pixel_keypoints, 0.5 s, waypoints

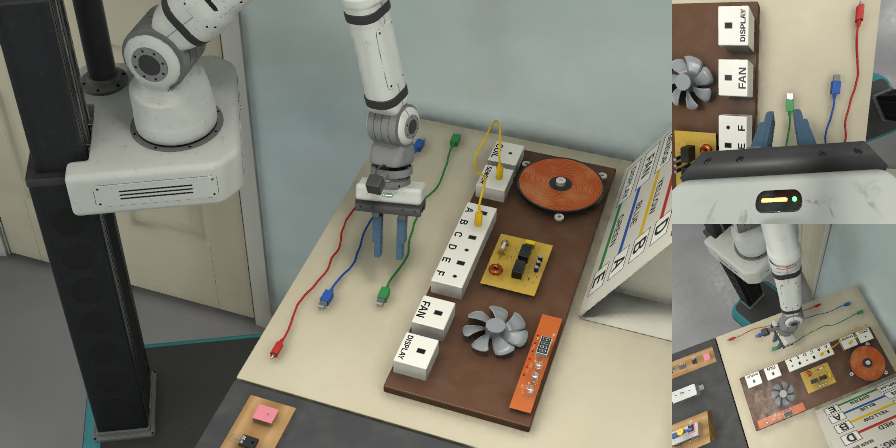R 90 45 1905, -1 94 34, -96 -10 24, 27. Base. Camera 1399, -4 -75 -66

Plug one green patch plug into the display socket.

R554464500560566502534557502 B500500500
